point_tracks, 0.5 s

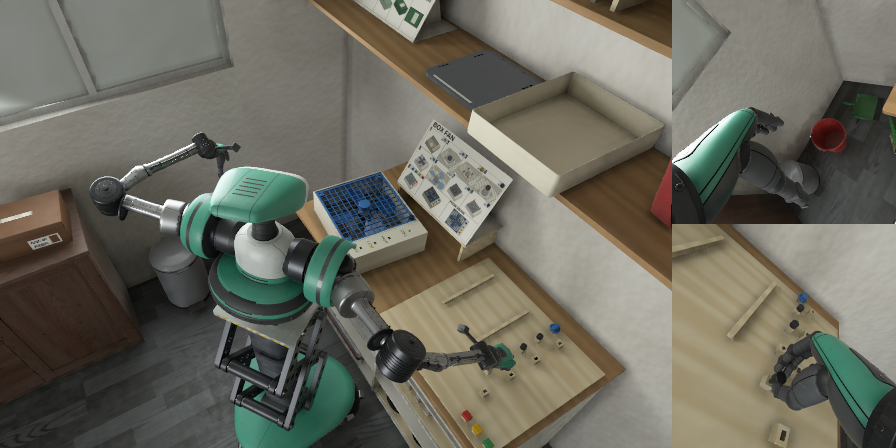R 495 446 1510, 1 66 75, 87 -38 32, 12, tips 15 31 124, 24 59 125, 6 59 125, -10 40 59, -21 40 54. L -420 -208 1770, 0 67 75, 0 75 -67, 96, tips 15 12 123, 21 -106 124, 4 -106 125, -13 -107 122, -28 -104 102. Base. Camera 2271, -1 -67 -74
0: (499.9, 345.4, 1.420)
1: (486.4, 365.4, 1.505)
2: (494.2, 360.6, 1.515)
3: (0.015, 0.031, 0.124)
4: (0.024, 0.059, 0.125)
5: (0.006, 0.059, 0.125)
6: (-0.010, 0.040, 0.059)
7: (-0.021, 0.040, 0.054)
10: (216.5, 141.9, 1.680)
11: (220.1, 178.0, 1.731)
12: (225.0, 157.3, 1.809)
13: (0.015, 0.012, 0.123)
14: (0.021, -0.106, 0.124)
15: (0.004, -0.106, 0.125)
16: (-0.013, -0.107, 0.122)
17: (-0.028, -0.104, 0.102)
base: (0.000, 0.000, 0.000)

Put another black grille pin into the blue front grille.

0: (495.8, 320.7, 1.369)
1: (484.2, 342.4, 1.455)
2: (488.2, 338.6, 1.464)
3: (0.016, 0.044, 0.120)
4: (0.023, 0.053, 0.123)
5: (0.005, 0.052, 0.122)
6: (-0.010, 0.042, 0.056)
7: (-0.021, 0.041, 0.051)
10: (216.4, 141.9, 1.681)
11: (220.0, 178.0, 1.732)
12: (224.9, 157.3, 1.809)
base: (0.000, 0.000, -0.001)
